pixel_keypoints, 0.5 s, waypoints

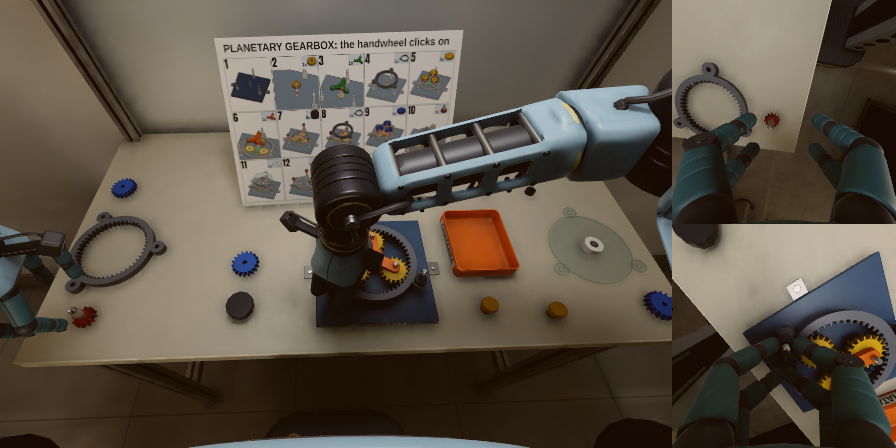R 9 91 506, 0 57 82, 47 -73 50, 12, tips 18 -12 131, 19 17 131, -19 7 128, -19 -6 128. L -371 97 423, 0 56 83, 19 81 -55, 57, tips 18 36 131, 19 -37 131, -19 -36 131, -19 36 131. Base. Head -1 56. Camera 539, 0 -56 -83

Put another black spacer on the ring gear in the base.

R506532521502598523507582511t500507497i500487495m500497499r500503499 L135542500207650503223572497t500500500i500500500m500500500r500500500 B500500500
